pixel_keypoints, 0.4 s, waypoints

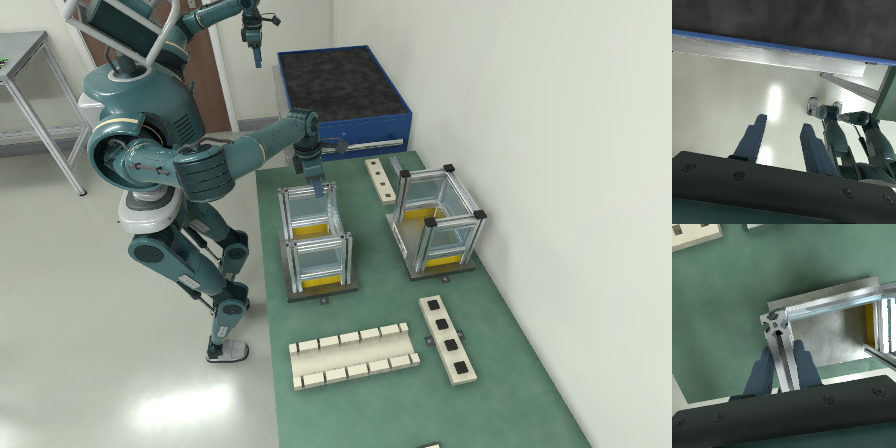R -49 -95 1011, 14 66 74, 20 71 -67, 25. L -291 -611 1402, 0 68 74, 10 73 -67, 43. Base. Camera 857, 0 -69 -73

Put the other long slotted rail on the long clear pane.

R466373479472419487476441475 L428207494429264495435250499
